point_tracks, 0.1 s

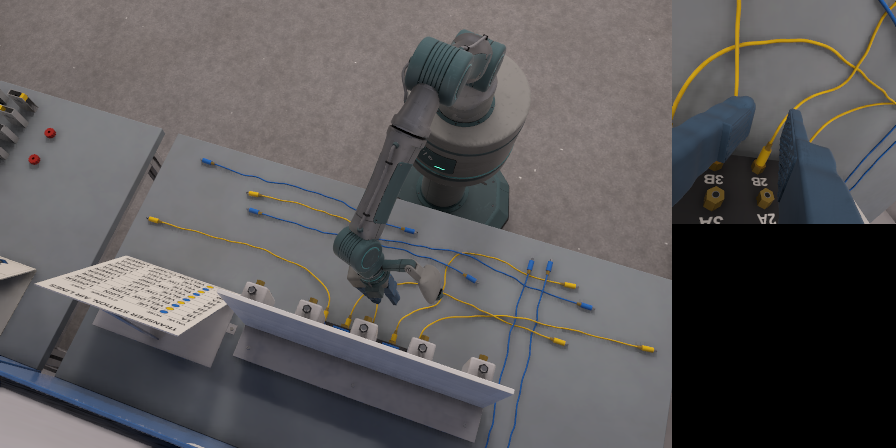R 132 171 1376, 36 49 79, 91 -1 -41, 26. Base. Camera 1437, -5 -37 -93
0: (375.8, 274.5, 1.280)
1: (382.0, 295.6, 1.385)
2: (400.8, 296.4, 1.366)
base: (0.000, 0.000, 0.000)

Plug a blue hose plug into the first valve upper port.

0: (387.4, 272.9, 1.282)
1: (393.8, 291.8, 1.389)
2: (412.8, 289.5, 1.372)
